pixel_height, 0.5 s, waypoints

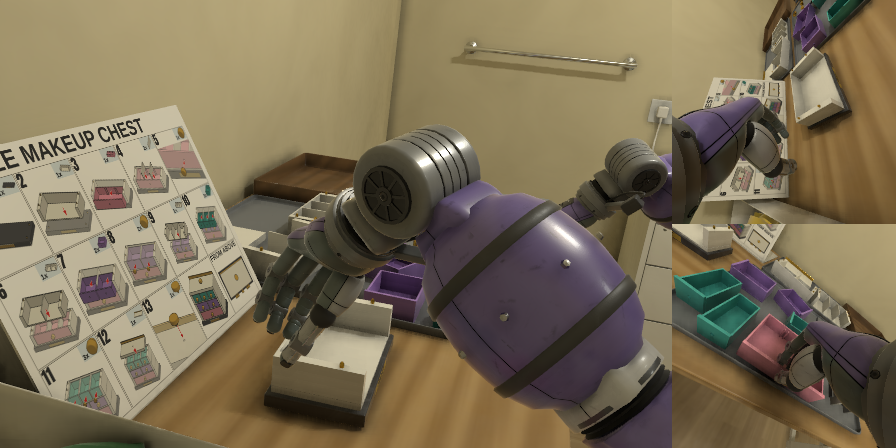R 357 392 981, 0 100 0, -95 0 32, 0, tips 16 39 124, 25 53 125, 5 52 125, -10 41 58. L -17 298 550, -42 90 -6, 15 0 -99, 36, tips 15 -21 124, 21 -73 125, 4 -72 125, -13 -72 121. Base. Camera 426, 3 32 95, 100 -9 0

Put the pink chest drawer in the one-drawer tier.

R539267052t504536479i495482492m499483490r500501498 L289337128500500500501t500501500i500500500m500500500r500500500 B500500500
